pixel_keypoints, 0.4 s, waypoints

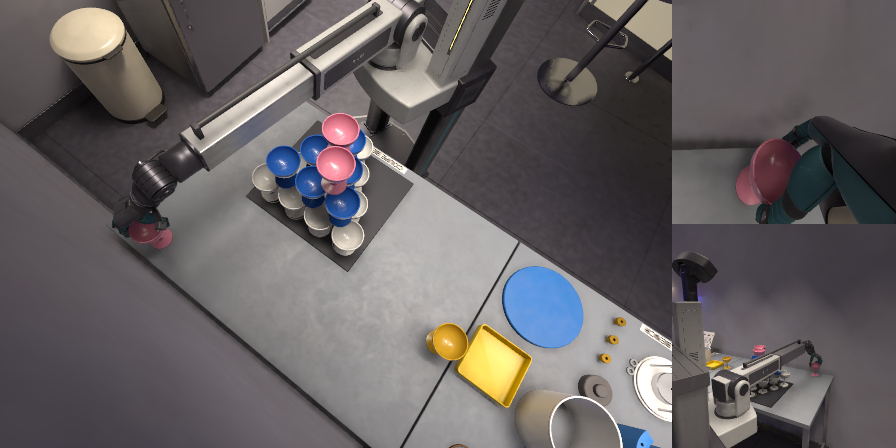R -505 10 912, -5 34 94, -97 20 -12, 84, tips 15 -3 122, 24 97 121, 6 95 123, -9 31 78, -18 32 70. Base. Camera 981, 5 -34 -94

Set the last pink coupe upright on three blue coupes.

R284474484326495485292506486t500512501i499497501m500497500r500499495l502499495
